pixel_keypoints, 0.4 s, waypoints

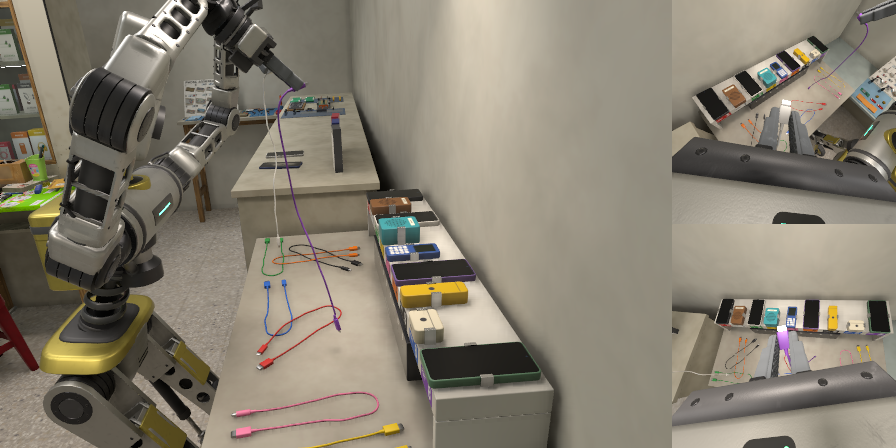R -77 -258 890, 71 53 46, 32 33 -89, 15. L -169 -392 1222, 56 78 -29, -74 30 -61, 15. Base. Camera 610, -6 -93 -37

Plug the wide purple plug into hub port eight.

R381223431439297417440299430 L408218500428266504435264496 B500500500
